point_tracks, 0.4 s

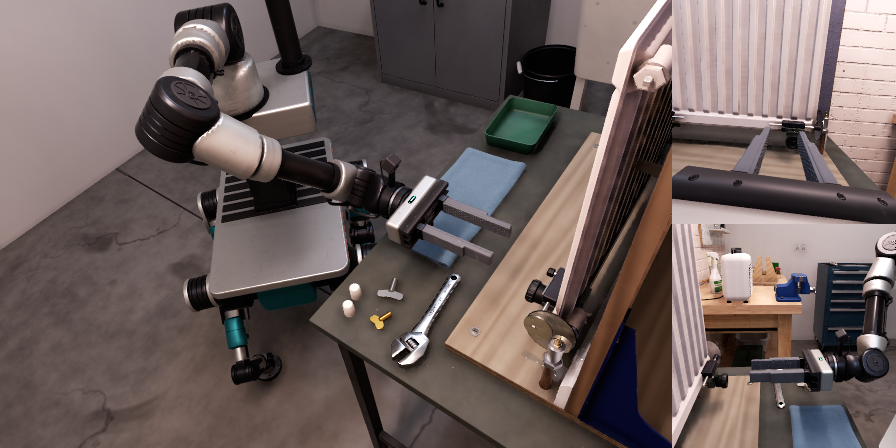R 252 29 764, 77 37 -53, -61 68 -40, 50. Camera 1483, -18 -68 -71
0: (428.0, 214.4, 0.827)
1: (503.9, 226.2, 0.778)
2: (483.0, 257.1, 0.750)

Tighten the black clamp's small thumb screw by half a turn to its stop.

0: (424.4, 212.0, 0.830)
1: (499.8, 223.3, 0.780)
2: (478.8, 254.1, 0.752)
